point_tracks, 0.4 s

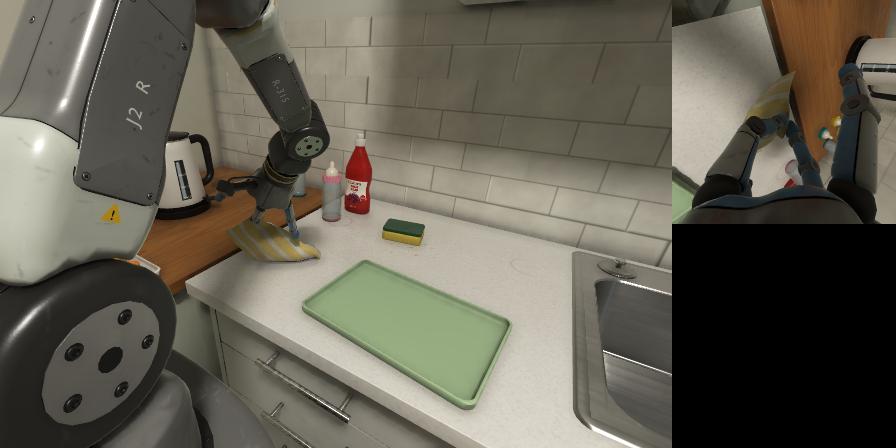R -153 -16 630, -46 52 72, 20 -72 66, 0, tips 0 -4 123, 75 0 122, 0 7 125, -83 0 119. Camera 384, 2 -90 -43
0: (276.6, 175.8, 0.544)
1: (253.8, 218.4, 0.624)
2: (257.6, 211.1, 0.637)
3: (0.000, -0.004, 0.123)
4: (0.075, 0.000, 0.122)
5: (0.000, 0.007, 0.125)
6: (-0.083, 0.000, 0.119)

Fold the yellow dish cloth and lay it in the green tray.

0: (277.4, 128.6, 0.526)
1: (245.3, 181.6, 0.587)
2: (249.0, 175.9, 0.603)
3: (0.000, 0.014, 0.110)
5: (0.000, -0.021, 0.104)
6: (-0.085, 0.000, 0.117)
